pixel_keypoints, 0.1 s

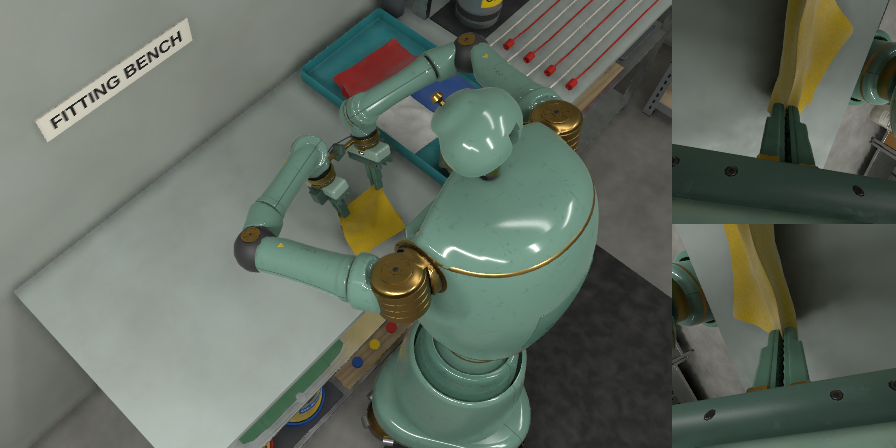R 102 -102 1777, 23 77 59, -65 -33 68, 3. L 18 -31 1728, 38 62 68, 65 35 -68, 2. Base. Camera 2330, 1 -49 -87

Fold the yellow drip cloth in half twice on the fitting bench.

R524376511537438510529432512 L481428512504479510496474513 B500500500
